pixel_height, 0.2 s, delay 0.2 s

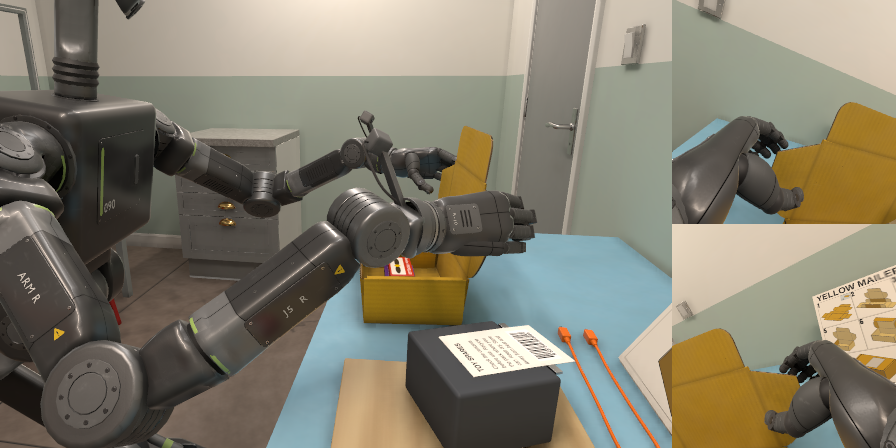R 206 181 615, 41 40 82, 91 -30 -30, 53, tips 15 13 125, 21 81 125, 4 81 125, -12 82 122, -28 84 109. L 214 185 906, 33 41 -85, -93 30 -22, 56, tips 15 -11 124, 21 -82 125, 4 -82 126, -13 -83 121, -28 -85 109. Base. Camera 356, 0 29 96, 100 0 0

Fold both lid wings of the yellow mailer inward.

R484221174500499500491t500505500i500495500m500495500r500495500l500494500 L444181170500500500492t500495500i500505501m500505500r500505500l500504500 B500500500
